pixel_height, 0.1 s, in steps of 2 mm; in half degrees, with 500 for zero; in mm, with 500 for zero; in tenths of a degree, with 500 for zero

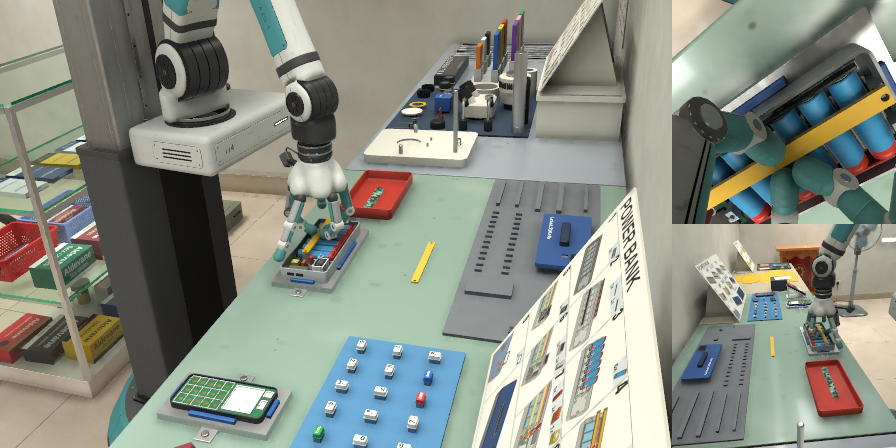R -67 546 1084, -3 100 1, 95 3 -32, 10, tips 0 -13 133, 107 -34 135, 8 11 133, -8 11 133, -106 -35 135. Base. Camera 1343, -3 44 90, 100 7 0

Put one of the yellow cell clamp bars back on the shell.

R319234398501500500490t500504498i500500500m501497499r501497498l500500500 B500500500
